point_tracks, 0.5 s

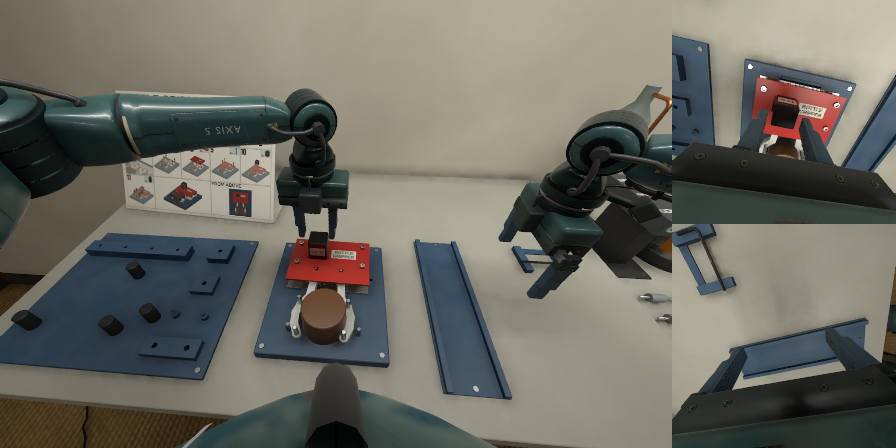R 311 62 442, 0 74 67, -9 66 -74, 110. L -35 12 493, 0 74 67, 100 6 -7, 45. Base. Head 0 42. Camera 1279, 0 -74 -67
0: (560.8, 203.1, 0.362)
1: (505.0, 233.1, 0.490)
2: (538.5, 293.3, 0.394)
10: (312.5, 174.0, 0.413)
11: (333.5, 230.6, 0.491)
12: (299.0, 228.3, 0.496)
base: (0.000, 0.000, 0.000)
head: (0.001, 0.733)

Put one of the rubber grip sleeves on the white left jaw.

0: (560.9, 203.1, 0.362)
1: (505.0, 233.1, 0.490)
2: (538.5, 293.3, 0.394)
10: (252.7, 175.8, 0.378)
11: (282.4, 236.4, 0.456)
12: (252.0, 234.4, 0.460)
head: (-0.002, 0.733)
